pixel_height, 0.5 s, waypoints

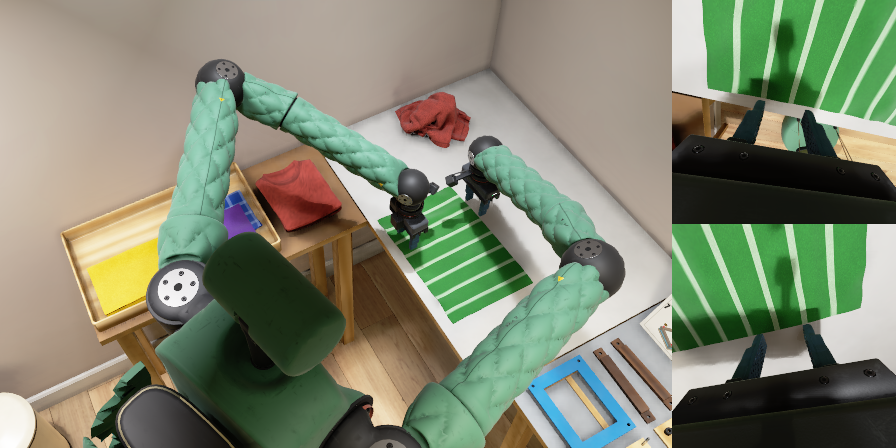R 322 1553 1147, 0 100 0, -48 0 88, 50. L 130 1549 1042, 0 100 -1, 48 -1 -88, 50. Base. Camera 1620, -3 82 57, 100 4 0

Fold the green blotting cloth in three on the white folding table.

R472214013500500500500 L405246017 B500500500
